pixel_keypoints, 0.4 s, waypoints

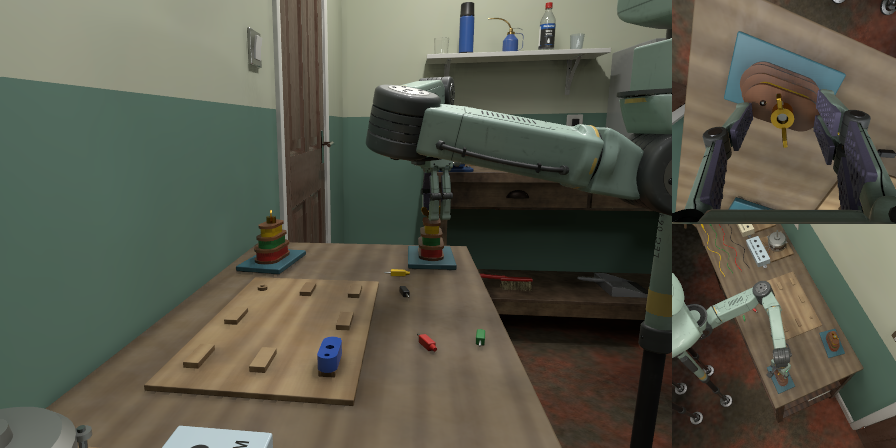R 213 -32 1062, 1 98 20, 20 19 -96, 60. Base. Camera 1098, -1 -98 -20

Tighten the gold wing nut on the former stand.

R617396469605476469628485471 B500500500
